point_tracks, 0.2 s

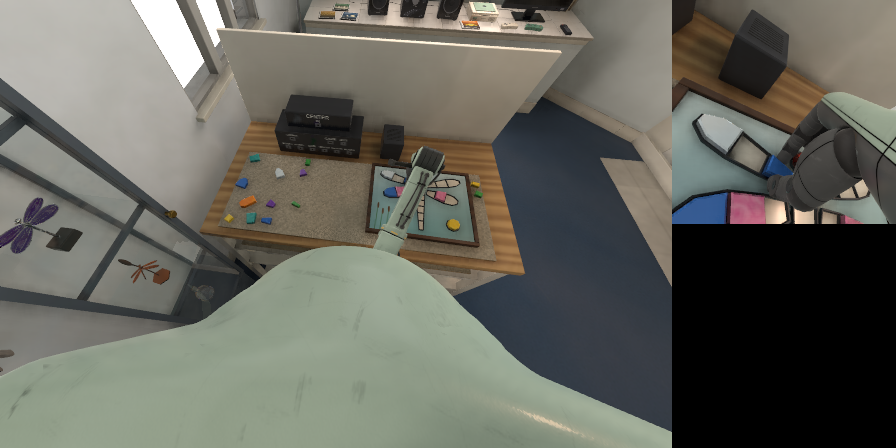R 293 -176 893, 0 47 88, 41 -81 43, 6, tips 20 38 148, 21 75 150, 8 53 80, -13 51 71. Camera 747, 0 -47 -88
0: (418.4, 156.8, 0.787)
1: (407.6, 181.2, 0.887)
2: (409.4, 176.4, 0.899)
3: (0.020, 0.038, 0.148)
4: (0.021, 0.075, 0.150)
5: (0.008, 0.053, 0.080)
6: (-0.013, 0.051, 0.071)

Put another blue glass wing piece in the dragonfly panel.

0: (418.4, 156.8, 0.787)
1: (407.6, 181.2, 0.887)
2: (409.5, 176.4, 0.899)
3: (0.020, 0.037, 0.148)
4: (0.021, 0.076, 0.150)
6: (-0.013, 0.051, 0.070)
